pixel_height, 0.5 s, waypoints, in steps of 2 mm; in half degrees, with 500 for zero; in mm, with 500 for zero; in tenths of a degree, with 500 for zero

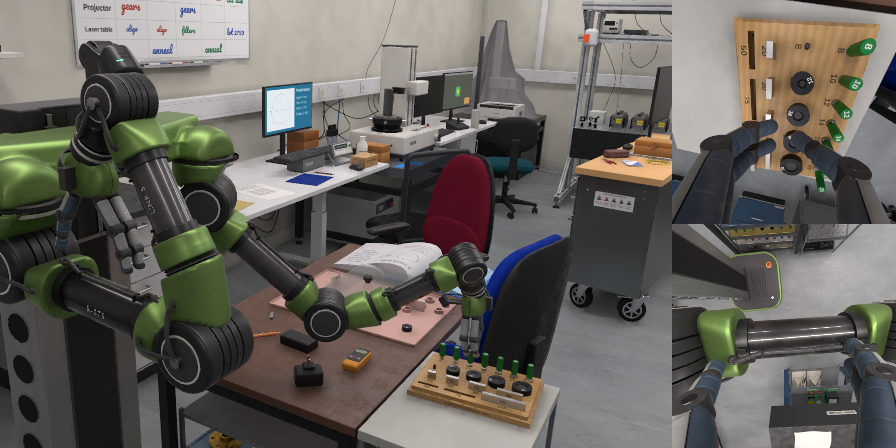R -343 325 882, 0 100 0, 88 0 -48, 126, tips 0 -75 146, 12 74 147, -12 74 147. L 354 731 1381, 4 99 -15, 46 12 88, 15, tips 0 17 145, 12 -15 146, -12 -15 146. Base. Camera 1586, 1 29 96, 100 -3 0

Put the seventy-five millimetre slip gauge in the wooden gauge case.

R095250631500500500500 L444298447501503499503t500502500i500498500m500498500 B500500500
